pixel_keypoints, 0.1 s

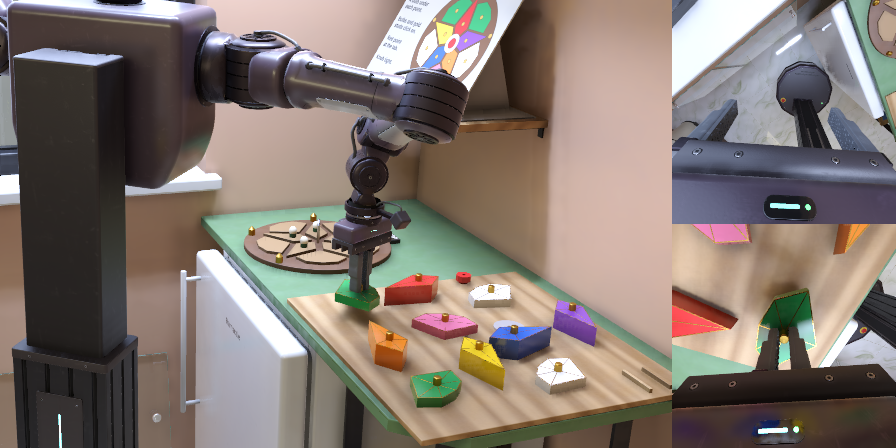R 42 106 1844, -5 95 32, -65 21 -73, 11. L -474 -336 1998, -5 95 32, 96 13 -24, 110. Base. Camera 755, 5 -95 -32

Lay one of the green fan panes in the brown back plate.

R526464510526558507519562511 L253148500286244500226235500 B500500500
